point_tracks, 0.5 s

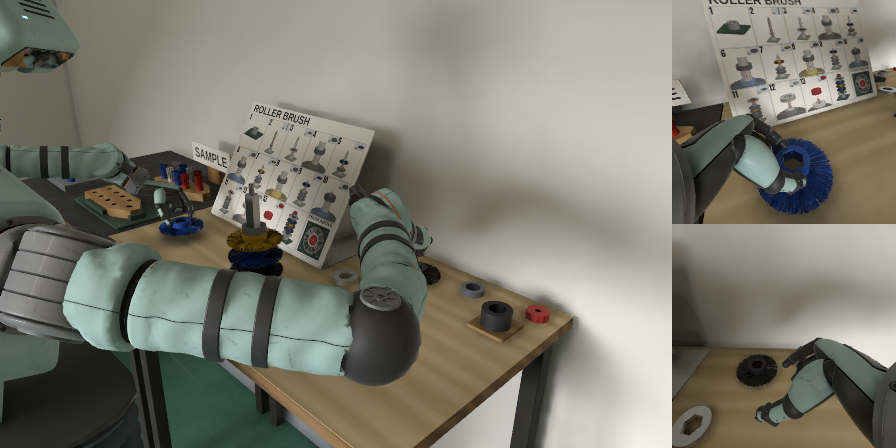R 113 53 982, -22 47 86, 94 -12 31, 41, tips 13 2 105, 13 76 105, 6 36 62. L -358 -12 1285, 43 89 -13, -74 27 -62, 25, tips 12 -12 104, 13 -63 105, 5 -36 55. Base. Camera 537, 0 -92 -39
0: (423.3, 221.1, 0.879)
1: (383.2, 255.5, 0.973)
2: (414.6, 250.8, 0.991)
3: (0.013, 0.002, 0.105)
4: (0.013, 0.076, 0.105)
5: (0.006, 0.036, 0.062)
10: (159.0, 172.0, 1.301)
11: (170.6, 220.4, 1.271)
12: (188.2, 215.3, 1.299)
13: (0.012, -0.012, 0.104)
14: (0.013, -0.063, 0.105)
15: (0.005, -0.036, 0.055)
base: (0.000, 0.000, 0.000)

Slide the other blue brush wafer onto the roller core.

0: (473.0, 241.0, 0.883)
1: (441.1, 269.2, 0.990)
2: (475.5, 269.6, 0.990)
4: (0.013, 0.075, 0.105)
10: (173.7, 147.0, 1.230)
11: (182.5, 197.8, 1.200)
12: (195.8, 195.3, 1.214)
13: (0.013, -0.029, 0.101)
14: (0.014, -0.046, 0.102)
15: (0.005, -0.037, 0.053)
